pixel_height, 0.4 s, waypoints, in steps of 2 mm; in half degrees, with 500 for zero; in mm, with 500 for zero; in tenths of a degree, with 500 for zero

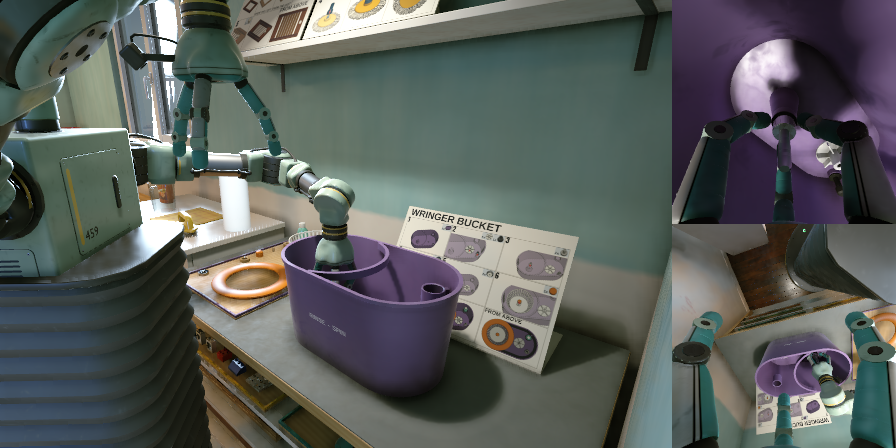R -162 53 523, 0 100 0, -2 0 100, 142, tips 0 -82 147, 71 41 147, -71 41 147. L -6 432 816, 0 100 -1, 86 0 52, 35, tips 0 26 146, 22 -13 146, -22 -13 146. Base. Camera 1332, 0 29 96, 100 1 0

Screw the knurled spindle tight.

R218149640 L335294450500387500501t500500500i500500500m501500500 B500500500
